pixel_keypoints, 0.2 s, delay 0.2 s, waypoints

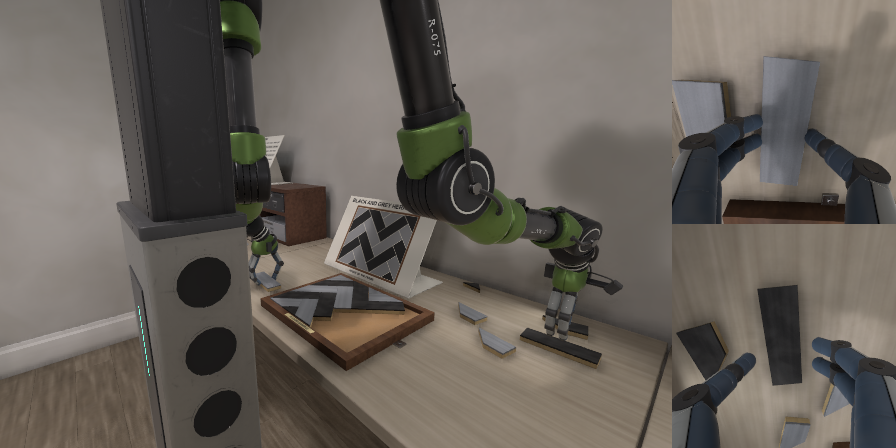R 499 223 701, -1 98 20, -74 13 -66, 59, tips 0 -39 146, 12 38 147, -12 37 147. L -240 184 1082, -1 98 20, 82 -10 57, 43, tips 0 30 145, 12 -30 147, -12 -30 147. Base. Camera 1235, -1 -98 -21

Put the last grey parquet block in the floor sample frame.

R733572499728640503718659496t500501500i500500500m500500500 L430513494438562489425566497t500491498i500507499m500507499 B500500500
